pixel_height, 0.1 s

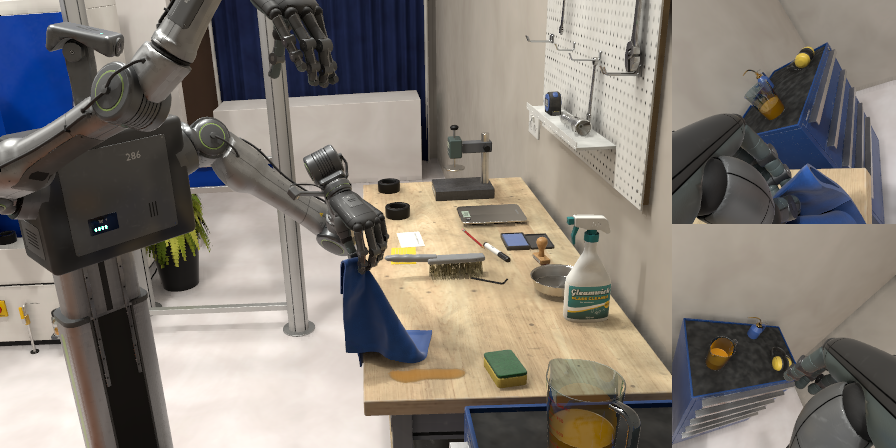R -67 148 1093, 0 100 0, 68 0 -73, 114, tips 18 -13 147, 25 124 148, 5 125 149, -15 125 145, -33 123 122. L 15 605 1343, 11 98 -14, -54 17 82, 0, tips 20 -49 146, 24 -67 149, 5 -64 148, -15 -62 145, -33 -63 130. Camera 836, -2 35 94, 100 6 0

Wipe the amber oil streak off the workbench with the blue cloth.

R300071689 L346255257500523501500t501478490i500515494m500504498r500500500l500499500
